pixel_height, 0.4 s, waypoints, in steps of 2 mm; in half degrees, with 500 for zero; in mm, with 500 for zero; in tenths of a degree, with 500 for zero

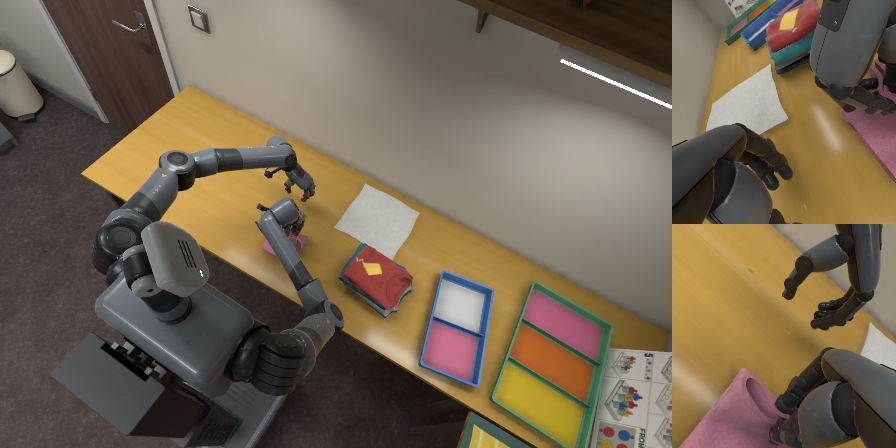R -35 1219 665, -13 96 -26, 43 29 85, 0, tips 16 40 125, 24 54 125, 6 54 125, -13 48 121. L -13 1205 821, -13 99 5, -94 -14 32, 43, tips 17 -17 123, 26 -77 125, 6 -77 124, -15 -77 121. Base. Camera 2115, 10 86 50, 99 -11 0

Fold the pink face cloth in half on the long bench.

R289231438489501506500t507542477i498475488m500485493r500500500 L296193455500500500501t500500500i500500500m500500500r500500500 B500500500
